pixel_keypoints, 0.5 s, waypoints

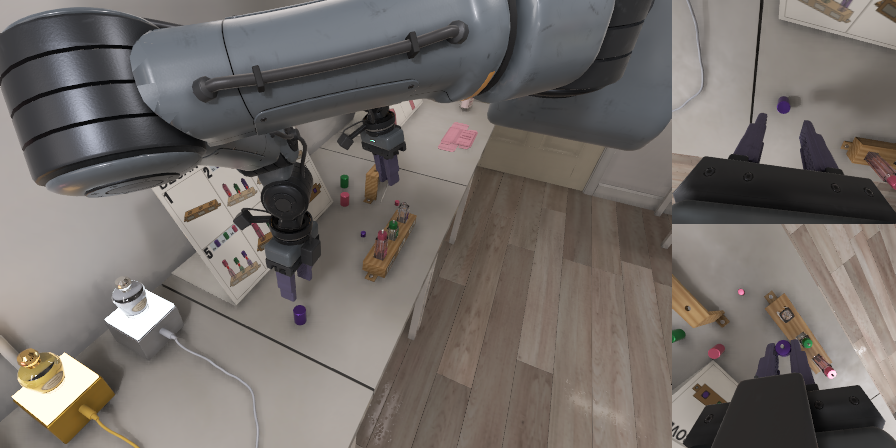R 125 -111 885, 24 77 60, 58 38 -72, 20. L -73 109 693, 0 77 64, 46 -57 68, 46. Camera 1440, 0 -77 -64

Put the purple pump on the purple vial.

R537375482562417487568427491 L455514500
